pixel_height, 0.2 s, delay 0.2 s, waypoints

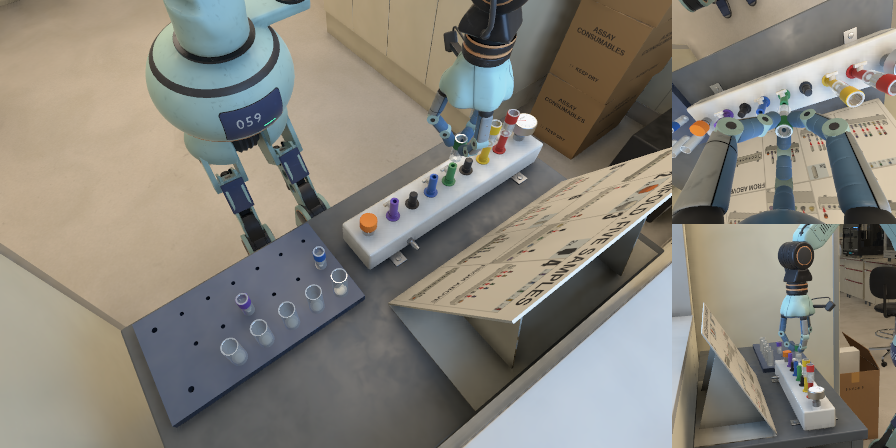R 170 454 451, 0 100 0, 96 0 -27, 12, tips 0 -13 145, 11 7 145, -13 8 146. Base. Camera 592, -5 83 55, 100 5 0

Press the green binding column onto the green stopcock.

R458139138501499500489t500514492i481492489m520488486 B500500500
